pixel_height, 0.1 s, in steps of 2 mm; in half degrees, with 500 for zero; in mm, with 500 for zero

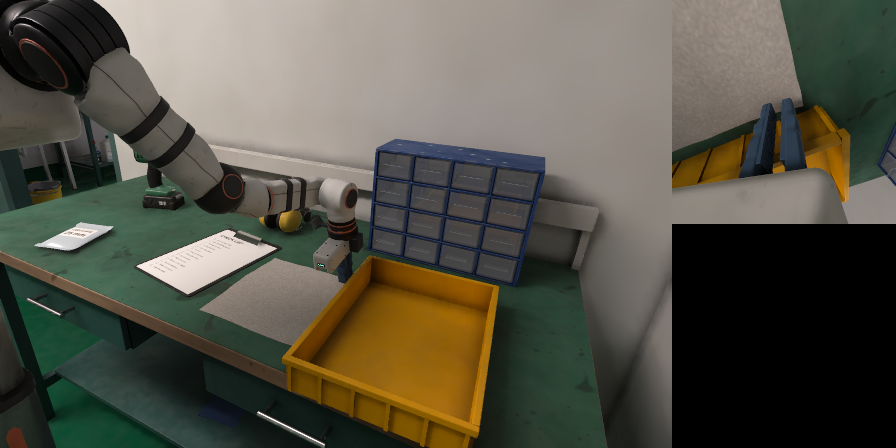R 43 472 808, 12 99 12, 47 -16 87, 12. Camera 1329, 1 39 92, 100 -4 0

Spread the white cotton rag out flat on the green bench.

R340272434498492501505
